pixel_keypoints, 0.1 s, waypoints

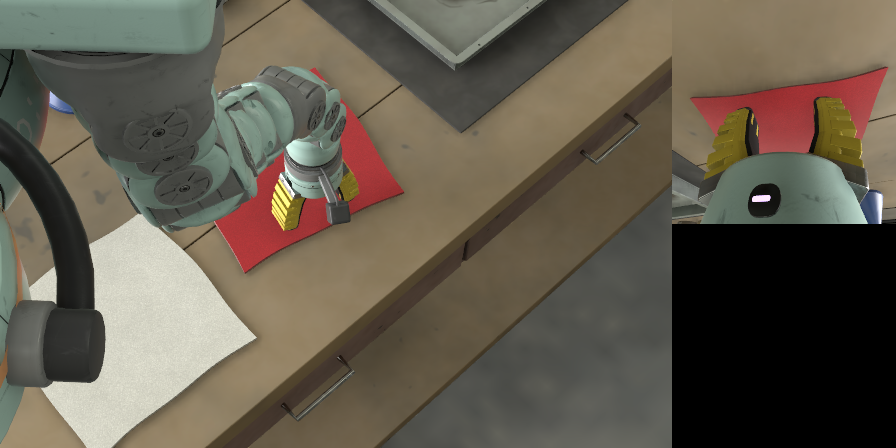R -26 -27 1433, 1 51 86, -87 44 -25, 58. Camera 1259, -1 -51 -86

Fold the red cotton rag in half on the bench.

R475396508502455507452493508
